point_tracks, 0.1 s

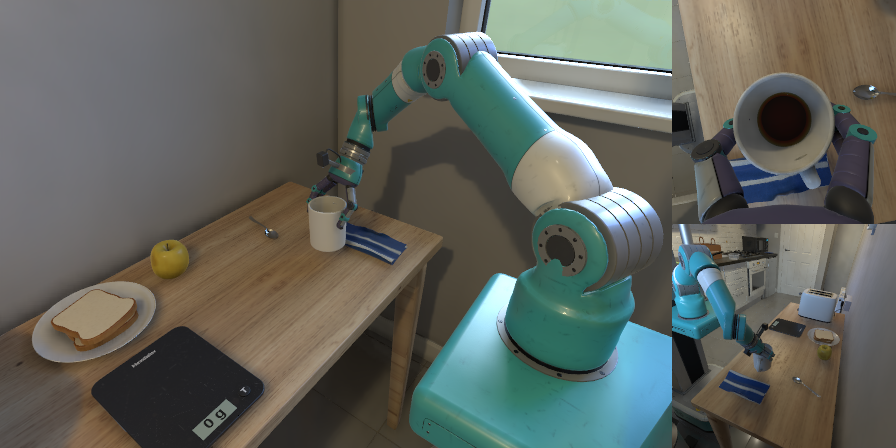R -19 -19 872, -41 90 11, -68 -39 62, 69, tips 0 -43 122, 10 40 123, -10 41 123. Camera 564, 0 -84 -54
0: (349.8, 161.1, 0.858)
1: (340.7, 222.3, 0.845)
2: (312.1, 206.3, 0.899)
3: (0.000, -0.043, 0.122)
4: (0.010, 0.040, 0.123)
5: (-0.010, 0.041, 0.123)

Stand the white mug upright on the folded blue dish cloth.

0: (368.5, 154.9, 0.882)
1: (357.5, 213.0, 0.874)
2: (333.4, 200.4, 0.919)
3: (0.000, -0.003, 0.113)
4: (0.010, 0.007, 0.117)
5: (-0.010, 0.009, 0.117)
